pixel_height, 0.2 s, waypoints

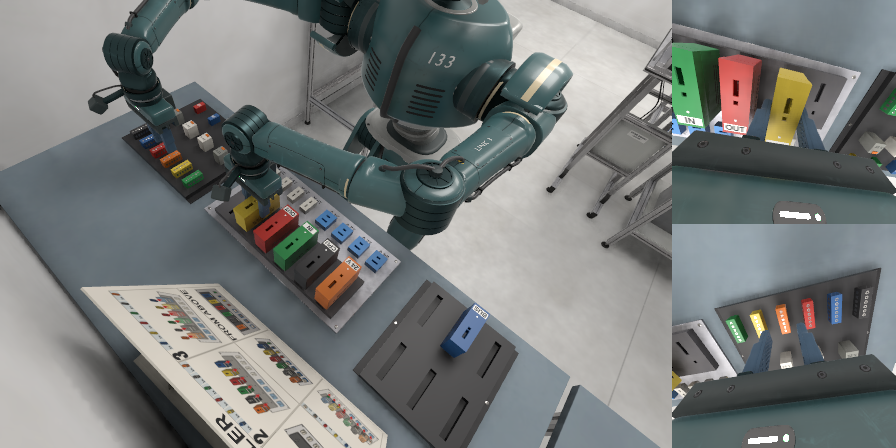R -323 601 580, 0 100 0, -75 0 67, 36. L -98 607 425, 0 100 0, -74 0 67, 34. Base. Camera 668, 10 84 54, 99 -11 0

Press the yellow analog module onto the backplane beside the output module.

R164141067 L256205059500500500466
